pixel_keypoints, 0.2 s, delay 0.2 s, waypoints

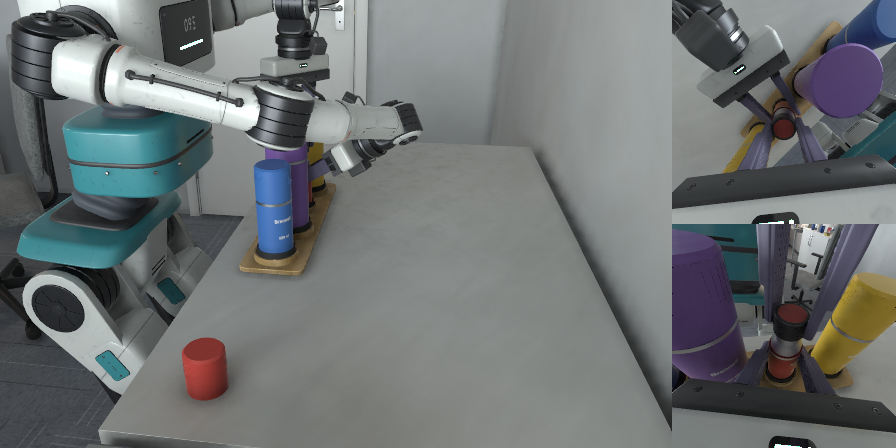R -79 -89 1187, -76 35 55, 42 -39 82, 51. L -75 -160 1152, 0 90 43, -75 28 -59, 42. Base. Camera 501, 0 -90 -43

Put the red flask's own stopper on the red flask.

R506397500453441503467426496 L459286501448380512474377490 B500500500
